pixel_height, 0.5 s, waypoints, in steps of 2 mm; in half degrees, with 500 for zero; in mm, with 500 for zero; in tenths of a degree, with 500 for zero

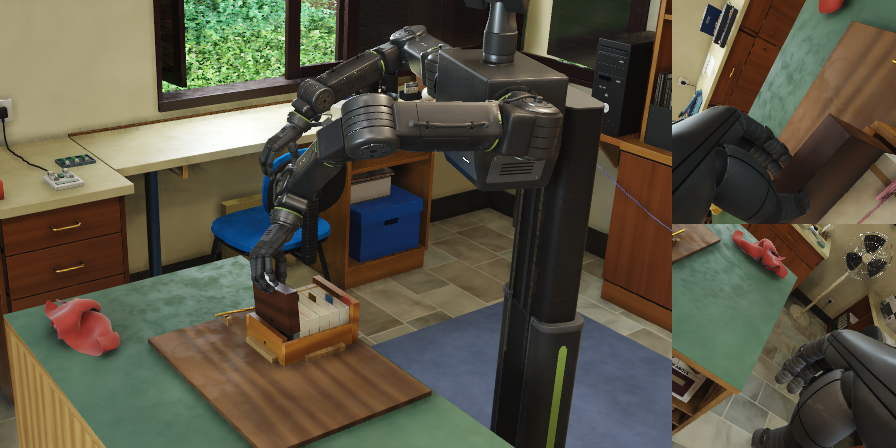R -110 751 2124, 1 100 0, -87 1 -49, 42, tips 13 12 105, 18 66 105, 3 67 105, -10 67 102, -23 68 92. L -99 807 1628, 24 94 -24, 82 -6 57, 21, tips 13 -22 104, 17 -55 105, 3 -55 105, -11 -55 101, -23 -51 92. Base. Camera 1835, 1 38 92, 100 -3 0

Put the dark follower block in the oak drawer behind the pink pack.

R281172542500500500501t500500500i500500500m500500500r500500500l500500500 L272290508506500505485t499482495i500509497m500506498r500501500l500500500 B500500500
